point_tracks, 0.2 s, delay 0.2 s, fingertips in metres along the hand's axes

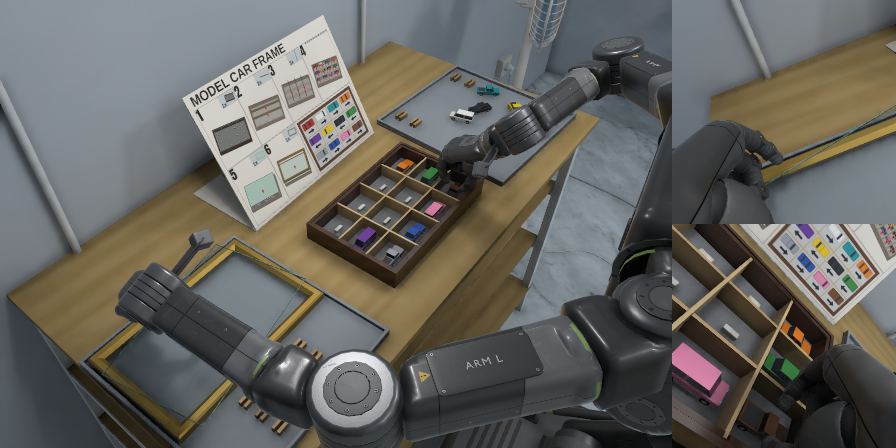R 255 -88 1246, 8 61 79, -78 -45 43, 14, tips 15 28 124, 15 69 125, 6 44 66, -10 42 58, -22 41 53. L -269 137 960, 19 49 85, 82 39 -41, 55, tips 15 1 124, 15 -94 125, 6 -44 74, -10 -40 66, -22 -39 60. Base. Camera 868, -1 -71 -71
0: (460.1, 141.2, 1.151)
1: (462.0, 185.2, 1.239)
2: (448.2, 178.5, 1.253)
3 thumb: (0.015, 0.028, 0.124)
4 index: (0.015, 0.069, 0.125)
5 middle: (0.006, 0.044, 0.066)
6 ring: (-0.010, 0.042, 0.058)
7 little: (-0.022, 0.041, 0.053)
10: (135.3, 276.7, 0.858)
11: (187.2, 317.1, 0.945)
12: (154.7, 296.5, 0.976)
13 thumb: (0.015, 0.001, 0.124)
14 index: (0.015, -0.094, 0.125)
15 middle: (0.006, -0.044, 0.074)
16 ring: (-0.010, -0.040, 0.066)
17 little: (-0.022, -0.039, 0.060)
base: (0.000, 0.000, 0.000)

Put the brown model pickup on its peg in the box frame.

0: (467.6, 111.2, 1.165)
1: (469.1, 158.3, 1.249)
2: (455.0, 150.9, 1.266)
3 thumb: (0.016, 0.025, 0.125)
4 index: (0.015, 0.068, 0.126)
5 middle: (0.006, 0.044, 0.071)
6 ring: (-0.010, 0.041, 0.063)
7 little: (-0.022, 0.039, 0.058)
10: (135.2, 276.8, 0.858)
11: (187.1, 317.2, 0.944)
12: (154.7, 296.7, 0.975)
13 thumb: (0.015, 0.001, 0.125)
14 index: (0.015, -0.095, 0.126)
15 middle: (0.006, -0.043, 0.073)
17 little: (-0.021, -0.039, 0.060)
